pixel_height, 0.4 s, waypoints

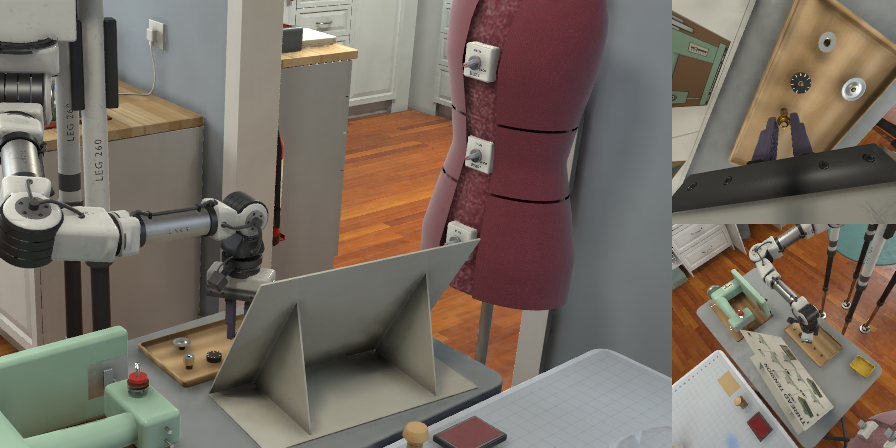R -112 856 1619, 0 100 0, -98 0 18, 18. Base. Camera 901, 3 37 93, 100 -7 0

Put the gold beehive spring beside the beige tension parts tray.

R238334040500500500498 B500500500
